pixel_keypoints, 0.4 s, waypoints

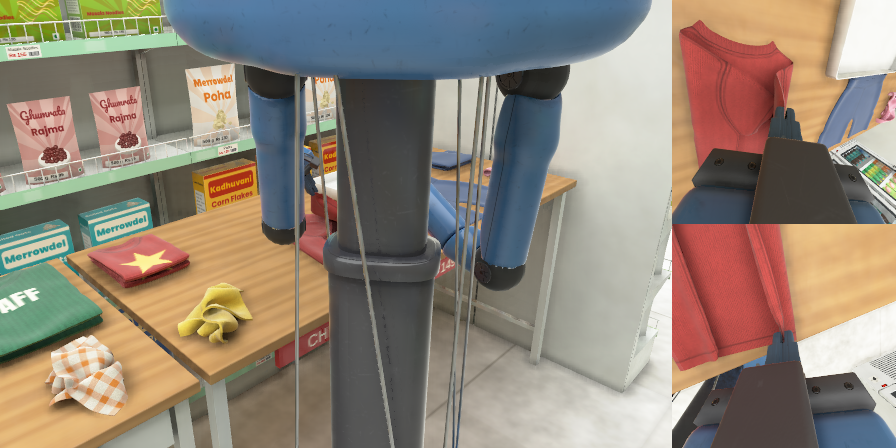R 159 58 1383, 9 79 61, 80 -42 43, 4. L -70 -98 1585, 35 64 69, 71 -66 25, 2. Base. Camera 1454, -1 -92 -40

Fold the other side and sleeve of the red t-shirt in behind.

R558482497557541500562537497 L444424495467461494464467496
